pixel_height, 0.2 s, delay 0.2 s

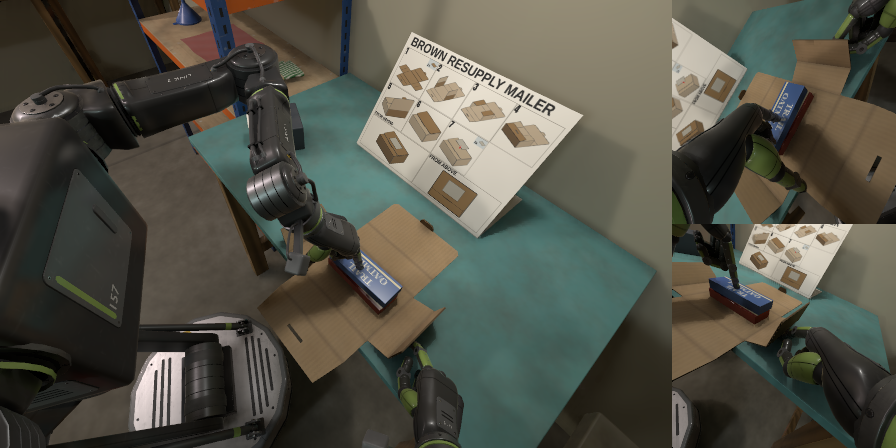R 129 587 99, -23 91 35, 53 -19 83, 0, tips 33 78 95, 31 112 121, 6 40 64, -10 38 59, -22 38 54. L 4 526 284, -15 99 -4, -97 -15 -18, 72, tips 15 12 123, 15 -107 123, 6 -43 75, -10 -40 67, -22 -39 60. Base. Camera 591, 2 80 59, 100 -3 0

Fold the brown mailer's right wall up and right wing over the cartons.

R395375000499500503500t500500500i498498500m500499501r500500500l500500500 L330268059500500503499t500500500i501500500m501500500r500500500l500500500 B500500500
